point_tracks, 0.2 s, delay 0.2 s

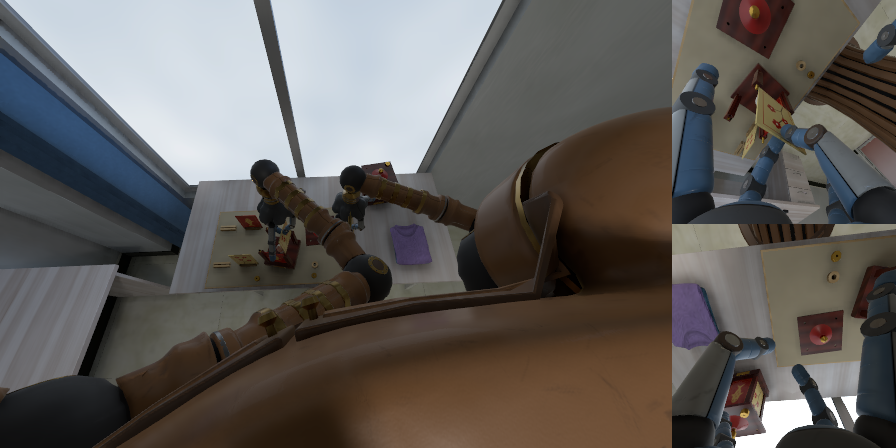R 51 -13 935, 0 44 90, -67 -67 32, 42, tips 0 -31 179, 142 0 161, 0 31 179, -146 0 158. L -208 27 875, -1 61 79, 99 12 -8, 0, tips 0 7 179, 121 0 175, 0 -10 179, -121 0 175. Camera 1846, 0 -44 -90
0: (348.9, 205.3, 0.827)
1: (352.4, 224.9, 0.925)
2: (342.2, 215.1, 0.945)
3: (0.000, -0.031, 0.179)
4: (0.142, 0.000, 0.161)
5: (0.000, 0.031, 0.179)
6: (-0.146, 0.000, 0.158)
10: (275.5, 209.5, 0.780)
11: (284.2, 230.1, 0.874)
12: (279.2, 229.5, 0.876)
13: (0.000, 0.007, 0.179)
14: (0.121, 0.000, 0.175)
15: (0.000, -0.010, 0.179)
16: (-0.121, 0.000, 0.175)

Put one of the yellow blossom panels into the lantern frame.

3: (0.000, -0.030, 0.178)
4: (0.145, 0.000, 0.158)
5: (0.000, 0.030, 0.178)
10: (275.5, 210.7, 0.787)
11: (284.1, 231.0, 0.881)
12: (279.2, 230.3, 0.883)
13: (0.000, -0.007, 0.170)
14: (0.121, 0.000, 0.176)
15: (0.000, 0.012, 0.164)
16: (-0.121, 0.000, 0.176)
